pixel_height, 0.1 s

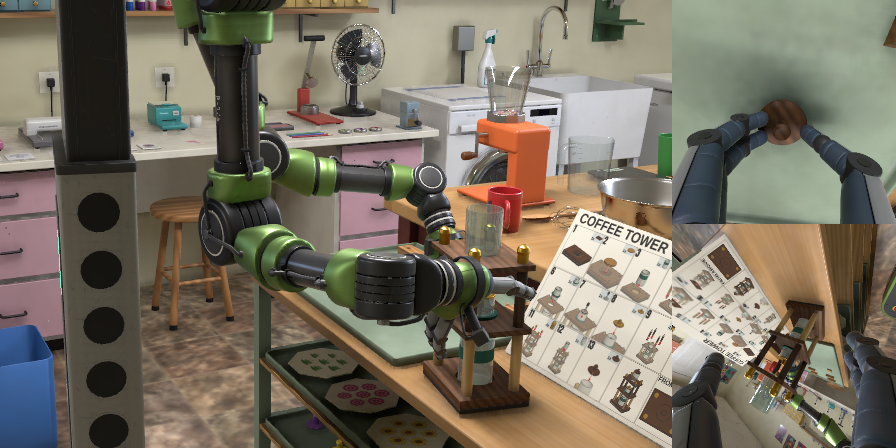R 214 500 1282, 39 62 68, -84 55 -3, 126, tips 0 -75 146, 12 74 147, -12 74 147. L 225 687 1866, -1 100 0, 52 0 -85, 34, tips 0 26 146, 12 -25 147, -12 -25 147. Base. Camera 725, 1 27 96, 100 -2 0

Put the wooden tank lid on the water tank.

R480318226500500500500 L439299038500500500494t500496500i500504500m500505500
